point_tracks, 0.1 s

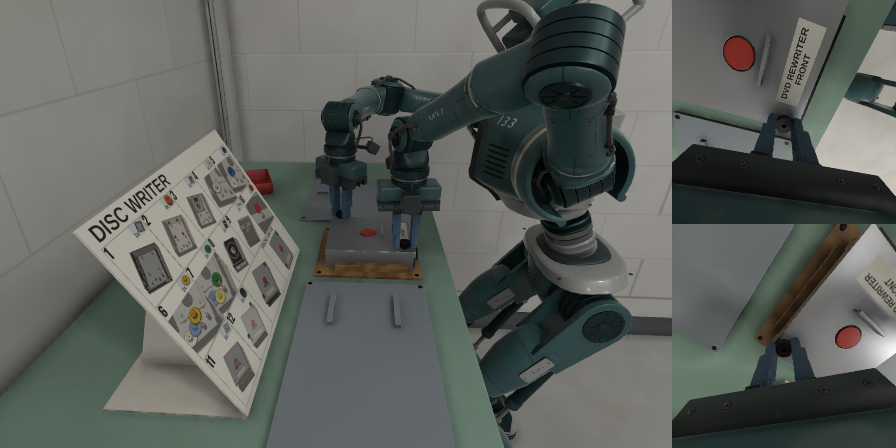R 11 -27 927, 1 90 44, 72 30 -63, 20. L 133 33 803, 2 89 45, 100 -1 -2, 21. Base. Camera 448, -1 -89 -45
0: (339.6, 158.8, 0.874)
1: (333.6, 208.2, 0.940)
2: (346.8, 213.3, 0.915)
10: (407.7, 181.6, 0.749)
11: (414.4, 239.8, 0.803)
12: (393.2, 239.9, 0.803)
base: (0.000, 0.000, 0.000)

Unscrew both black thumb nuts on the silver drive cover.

0: (339.8, 158.8, 0.875)
1: (335.9, 206.0, 0.951)
2: (344.5, 215.7, 0.904)
10: (407.4, 181.6, 0.749)
11: (417.8, 242.9, 0.791)
12: (390.0, 237.0, 0.815)
